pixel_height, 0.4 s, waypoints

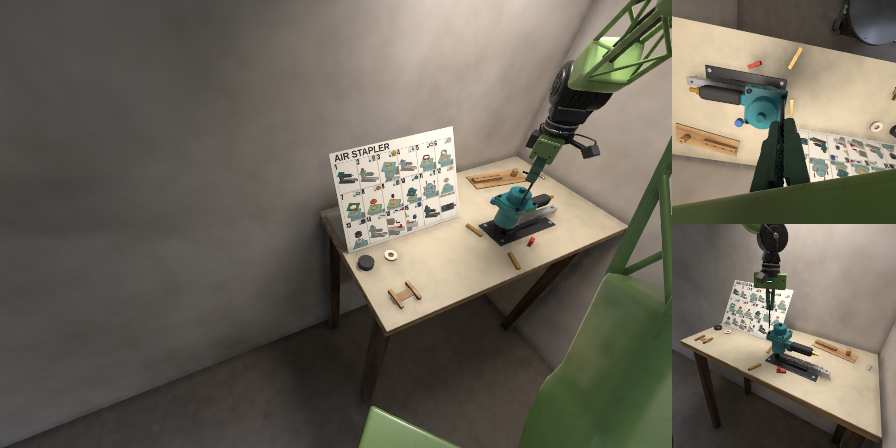R 508 460 618, 2 100 -1, -67 1 -74, 4. Base. Head 23 45. Camera 692, 0 71 71, 100 0 0

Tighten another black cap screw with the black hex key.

R526185218500500500496 B500500500
